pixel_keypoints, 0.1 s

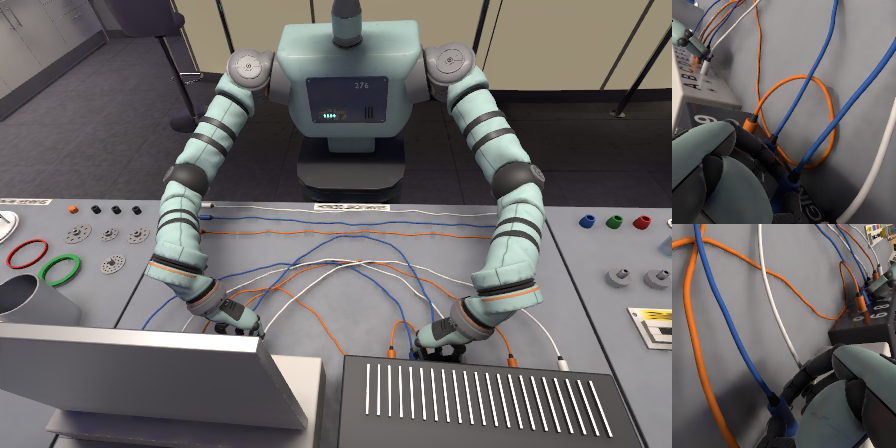R -176 226 611, -15 88 45, 99 14 5, 3, tips 14 28 90, 16 49 92, 5 38 53. L 176 241 569, 20 86 47, 97 -10 -23, 2, tips 14 -28 90, 15 -48 92, 6 -38 53. Base. Camera 634, -6 -65 -75

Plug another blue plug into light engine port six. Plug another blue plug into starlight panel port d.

R406609488399682494409684494t501507497i501492496m500500500 L595630504605706505595706503t503484492i503513491m500500500
